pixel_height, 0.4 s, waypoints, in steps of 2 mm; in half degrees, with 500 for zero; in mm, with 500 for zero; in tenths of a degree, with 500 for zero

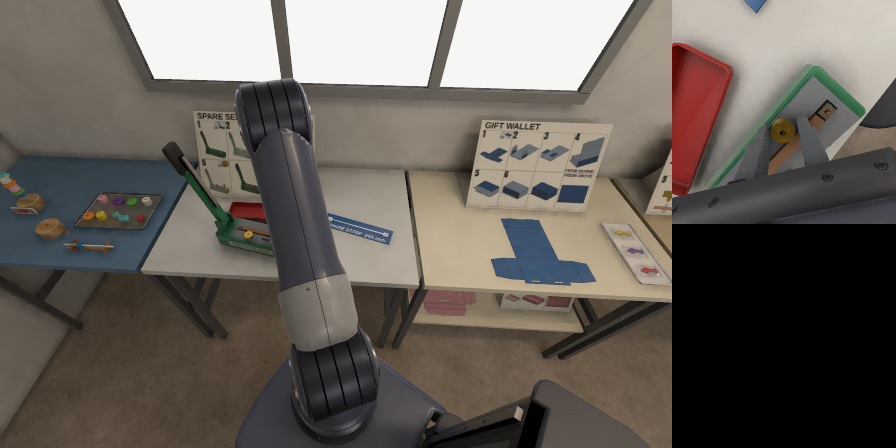R -149 718 579, 0 100 0, 65 0 -76, 32. Base. Camera 1551, 0 77 64, 100 0 0

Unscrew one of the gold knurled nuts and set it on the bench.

R287228417500610500500 B500500500
